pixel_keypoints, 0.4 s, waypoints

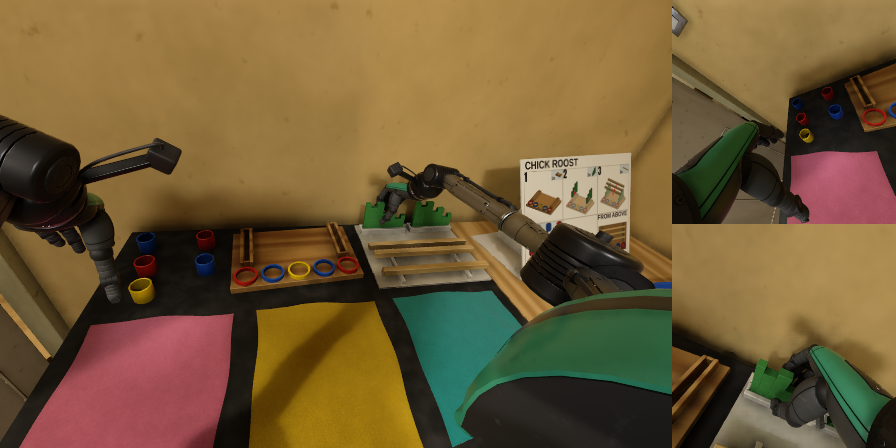R 126 -24 829, -39 76 52, -15 -61 78, 28, tips 15 26 124, 21 68 125, 4 68 126, -12 68 122, -27 71 109. L -304 54 393, -9 82 56, 61 49 -62, 96, tips 15 12 123, 21 -106 124, 4 -106 125, -13 -107 122, -28 -104 102. Base. Head -38 28. Camera 1299, 9 -82 -56

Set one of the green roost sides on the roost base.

R565432505545490509541479500t500504500i500495500m500494499r500495500l500495500 B500500500
